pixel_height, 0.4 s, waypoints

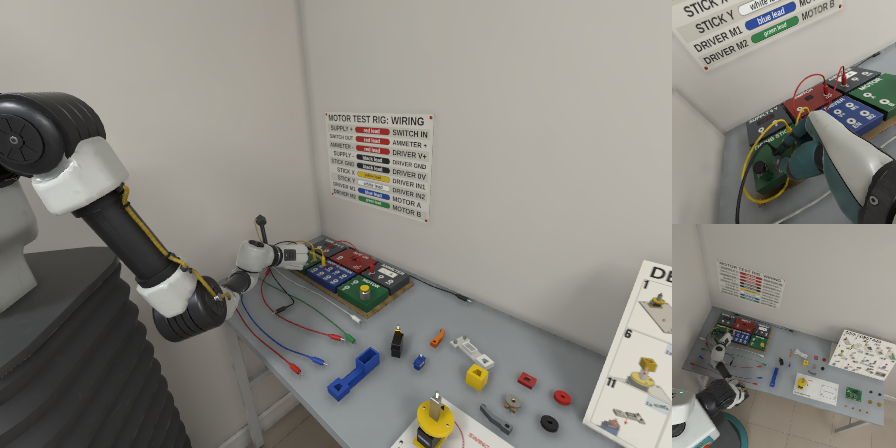R -162 517 939, -5 57 82, 100 2 5, 0, tips 15 36 124, 16 56 126, 6 45 63, -10 43 56, -22 41 51. Base. Camera 580, -3 41 91, 100 7 0

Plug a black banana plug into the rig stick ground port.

R298256053500500500500t501512496i502486495r500500500l500500500 B500500500
